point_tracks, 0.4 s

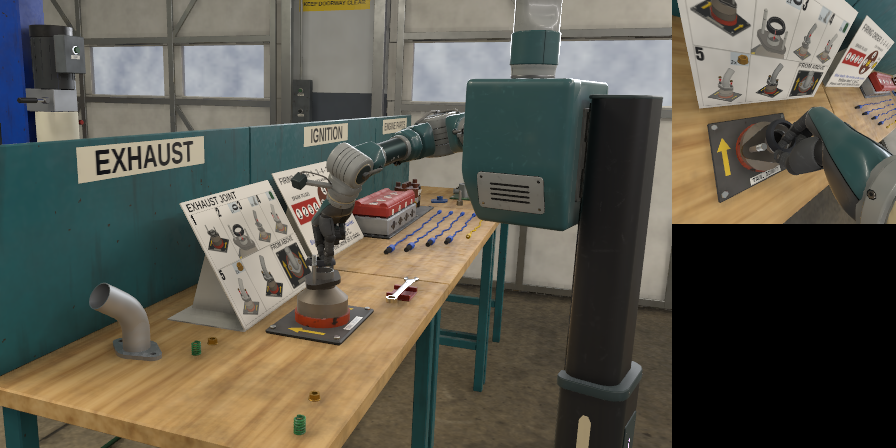R -21 74 1332, 4 100 7, -40 -5 92, 0, tips 16 38 124, 16 56 125, 7 45 63, -10 43 56, -22 42 51. Base. Camera 491, 2 -98 -20
0: (323.0, 201.7, 1.323)
1: (327.1, 258.3, 1.323)
2: (323.5, 257.3, 1.341)
3: (0.016, 0.038, 0.124)
4: (0.016, 0.056, 0.125)
5: (0.007, 0.045, 0.063)
6: (-0.010, 0.043, 0.056)
7: (-0.022, 0.042, 0.051)
base: (0.000, 0.000, 0.000)

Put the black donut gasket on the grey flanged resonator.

0: (322.5, 203.7, 1.327)
1: (328.2, 260.1, 1.323)
2: (324.5, 259.5, 1.342)
3: (0.017, 0.045, 0.122)
4: (0.017, 0.048, 0.122)
6: (-0.010, 0.042, 0.056)
7: (-0.021, 0.041, 0.051)
